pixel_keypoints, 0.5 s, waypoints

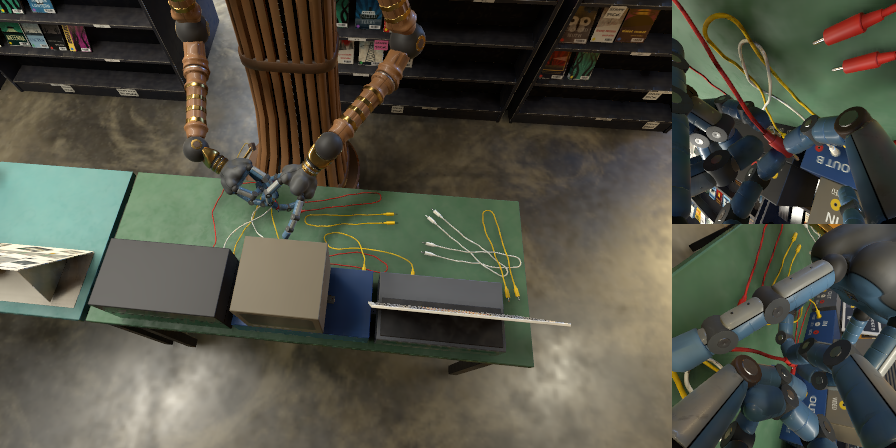R -214 -86 1335, 82 54 17, -22 58 -78, 0, tips 0 17 152, 17 0 179, 0 -24 111, -17 0 179. L -197 -51 1325, -63 64 44, 69 19 70, 6, tips 0 13 161, 129 0 171, -1 -12 160, -116 0 177. Base. Camera 2061, -3 -41 -91

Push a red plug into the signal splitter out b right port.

R408434501439462501437466501t500502501m500498502r500500499 L461438500441477498437475503t500496497i500500500m500507495 B500500500
